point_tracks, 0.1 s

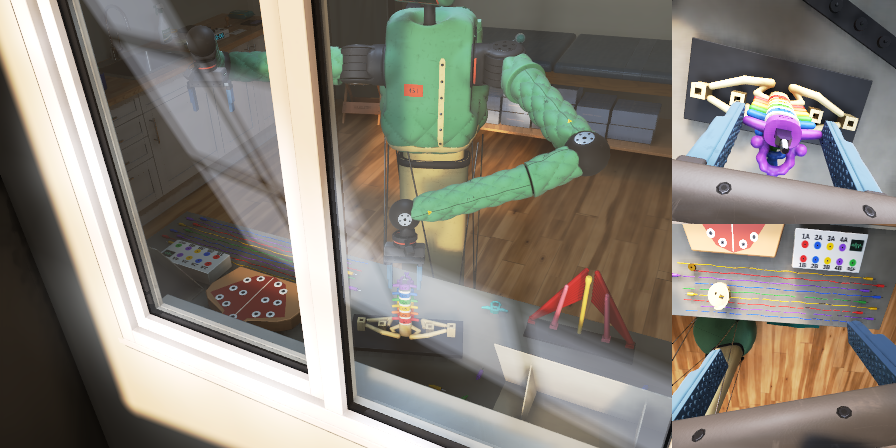R -383 -366 1970, 7 84 53, -97 -5 22, 110. L 196 172 1795, 3 95 32, -98 -3 19, 69. Base. Camera 2097, -7 -85 -53
0: (205.7, 68.8, 1.906)
1: (232.1, 106.4, 1.955)
2: (193.5, 105.8, 1.984)
10: (403.8, 243.9, 1.757)
11: (388.0, 282.4, 1.804)
12: (419.4, 284.1, 1.787)
base: (0.000, 0.000, 0.000)

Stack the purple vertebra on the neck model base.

0: (205.7, 68.7, 1.906)
1: (232.2, 106.4, 1.956)
2: (193.5, 105.8, 1.984)
10: (403.9, 245.1, 1.759)
11: (389.8, 283.7, 1.805)
12: (417.7, 285.2, 1.790)
